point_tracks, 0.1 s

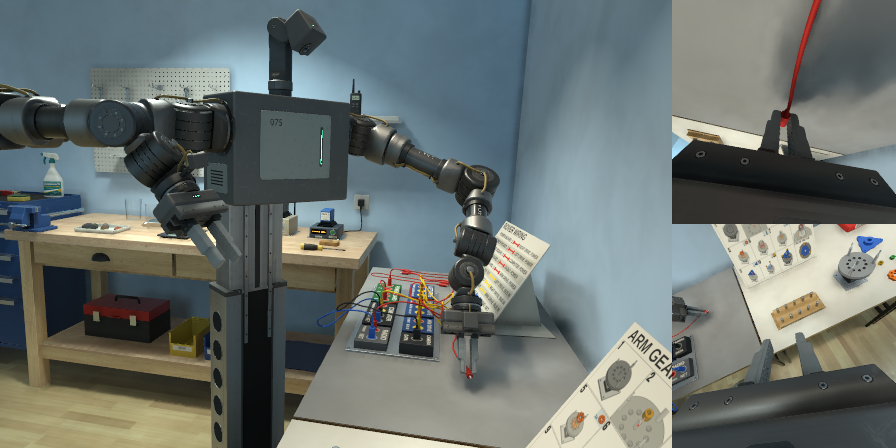R -177 52 758, 61 77 -19, -44 13 -89, 32. L 287 312 1026, -8 92 -39, 100 5 -8, 11. Base. Camera 513, 3 -99 -16
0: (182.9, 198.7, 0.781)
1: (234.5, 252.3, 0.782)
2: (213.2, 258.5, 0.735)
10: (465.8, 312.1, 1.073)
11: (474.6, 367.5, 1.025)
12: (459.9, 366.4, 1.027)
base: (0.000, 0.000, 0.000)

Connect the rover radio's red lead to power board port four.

0: (182.6, 198.8, 0.782)
1: (234.2, 252.4, 0.782)
2: (212.9, 258.7, 0.735)
10: (468.5, 294.0, 1.065)
11: (475.2, 348.8, 1.017)
12: (465.5, 348.2, 1.020)
